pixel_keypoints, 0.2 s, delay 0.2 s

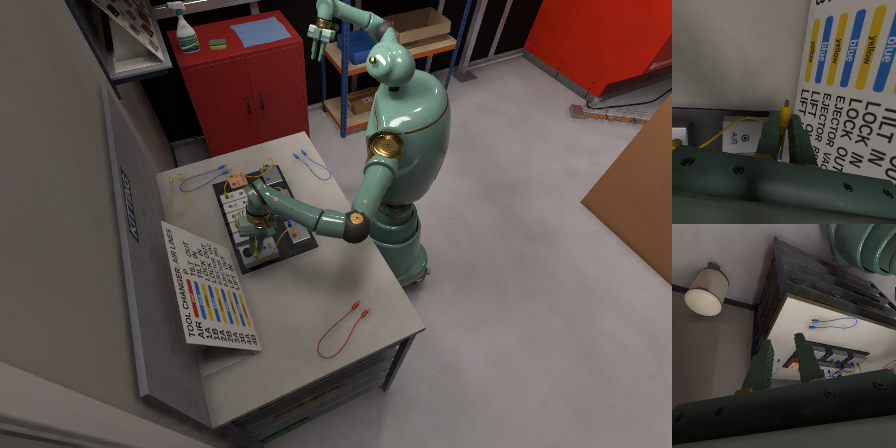R -86 -749 1639, -23 83 50, 86 42 -30, 26. L -259 80 1173, -18 79 59, -91 9 -40, 12. Base. Camera 2020, 0 -60 -80

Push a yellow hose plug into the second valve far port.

R486207500 L410467520403498541408496538 B500500500
